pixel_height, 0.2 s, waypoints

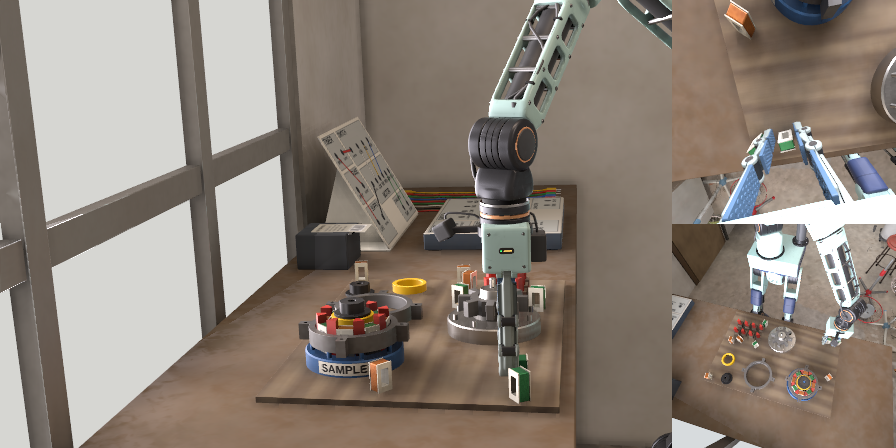R 202 442 1231, 0 100 0, 14 0 99, 34. Base. Camera 495, -1 20 98, 100 6 0

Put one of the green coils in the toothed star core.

R507353053500500500479 B500500500
